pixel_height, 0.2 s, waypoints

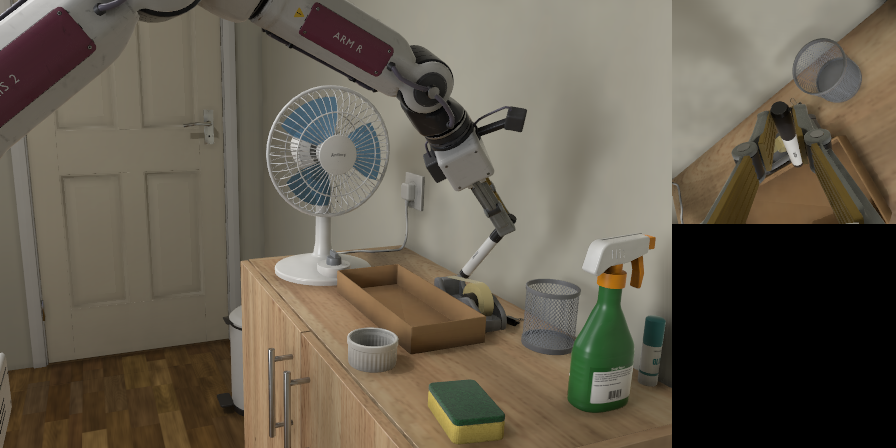R 254 201 929, 54 74 41, 5 46 -89, 19. Camera 409, 0 22 97, 100 -1 0

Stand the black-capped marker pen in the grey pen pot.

R514204229485492485481
